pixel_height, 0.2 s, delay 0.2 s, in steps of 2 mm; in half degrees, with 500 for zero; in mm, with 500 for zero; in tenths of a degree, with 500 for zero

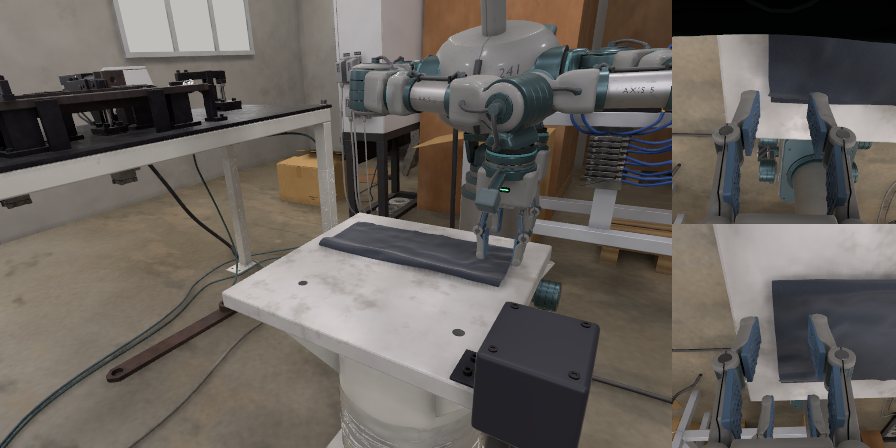R 231 276 555, 2 100 9, -84 -3 55, 38. L 287 276 647, -8 100 -5, -83 -4 55, 38. Base. Camera 987, -2 36 93, 100 7 0

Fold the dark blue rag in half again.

R498254352 L510228352 B500500500
